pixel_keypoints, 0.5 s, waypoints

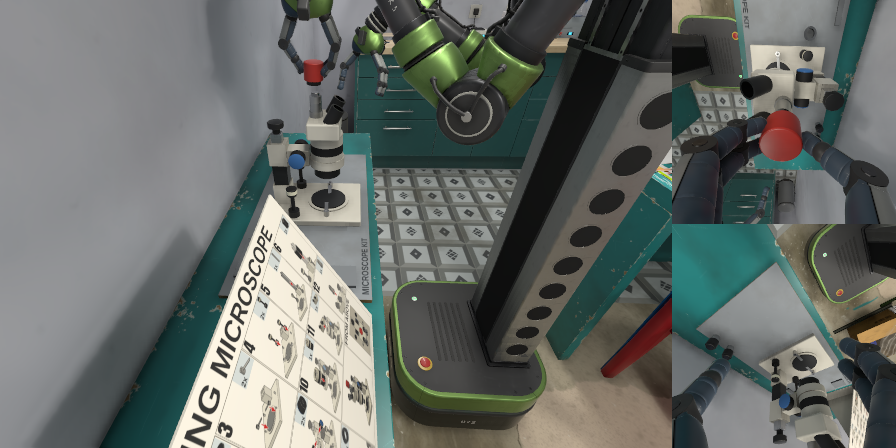R 69 -390 910, -16 92 35, 84 32 -44, 110, tips 0 -64 145, 12 63 146, -12 63 146. L -47 -315 636, 2 67 74, -99 -7 9, 30, tips 0 23 145, 12 -25 147, -12 -24 147. Base. Camera 1279, -2 -79 -62

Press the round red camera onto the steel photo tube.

R531225500503291502544300498t500500500i500500500m500500500 L470157513467263511485263513t500475490i500523492m500521493 B500500500
